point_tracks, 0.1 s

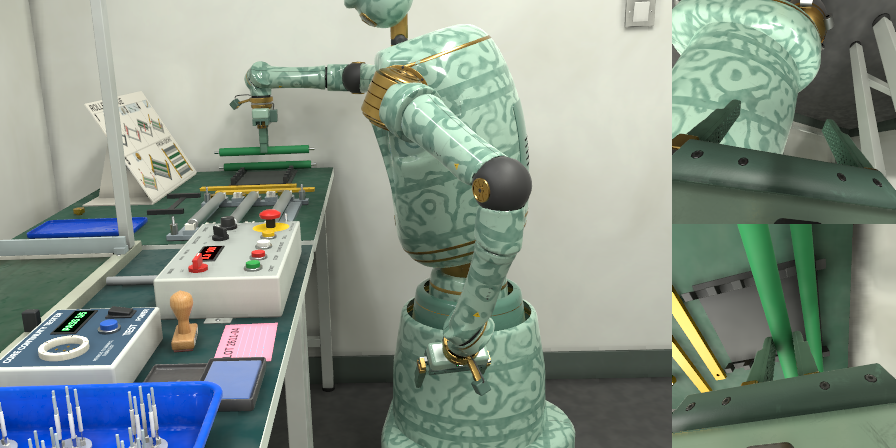R -215 -229 2164, 4 97 25, 3 -25 97, 24. L 226 311 1460, -6 59 80, -99 9 -13, 110. Base. Camera 1165, -4 -97 -25
0: (260.9, 106.7, 2.134)
1: (262.6, 148.1, 2.143)
2: (264.4, 145.8, 2.186)
10: (457.9, 349.5, 1.364)
11: (415.3, 380.1, 1.451)
12: (477.3, 372.6, 1.469)
base: (0.000, 0.000, 0.000)

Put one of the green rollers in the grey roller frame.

0: (258.6, 104.1, 2.104)
1: (261.2, 145.8, 2.117)
2: (261.6, 144.0, 2.152)
10: (458.0, 349.6, 1.364)
11: (415.4, 380.2, 1.451)
12: (477.3, 372.7, 1.469)
